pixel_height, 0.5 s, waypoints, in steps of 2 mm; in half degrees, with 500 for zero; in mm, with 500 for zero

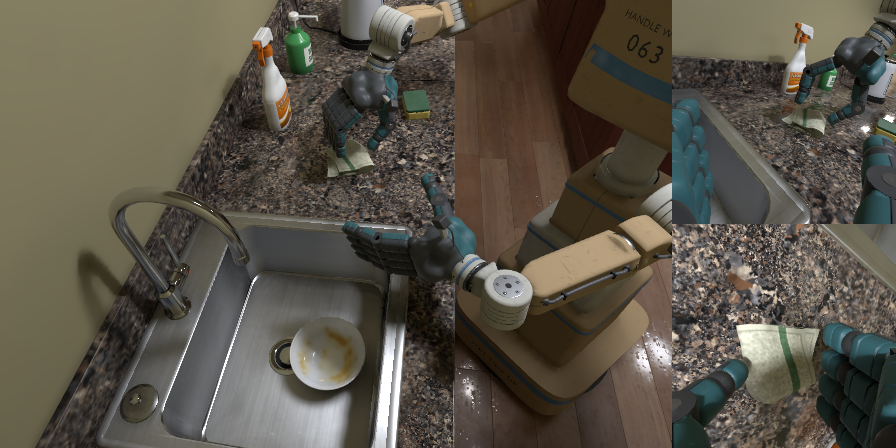R -9 698 843, -33 93 -18, -89 -37 -26, 74, tips 0 -51 180, 43 49 183, 14 49 183, -14 49 183, -43 49 183. L 64 660 567, -57 11 81, 78 -23 58, 156, tips 0 97 180, 43 -93 183, 14 -93 183, -14 -93 183, -43 -93 183. Camera 1650, -6 77 64, 100 8 0

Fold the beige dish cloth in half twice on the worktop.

R346142477512508471519t500489500i500510500m500510500r500510500l500510500 L394213495500500500500
